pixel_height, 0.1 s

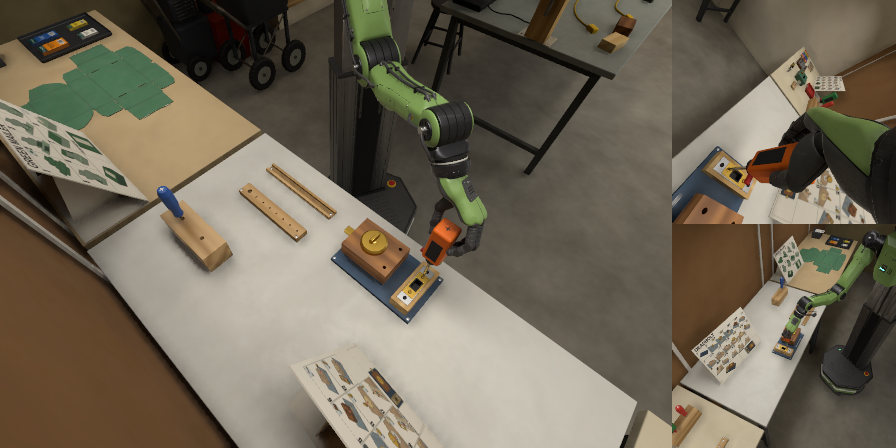R 220 578 342, -26 94 -23, 73 3 -69, 36, tips 16 20 124, 21 71 125, 4 71 125, -12 71 121. Base. Camera 806, 0 84 54, 100 -1 0

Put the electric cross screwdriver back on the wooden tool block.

R443238222501500500485t506538487i499480495m500491498r500494498 B500500500
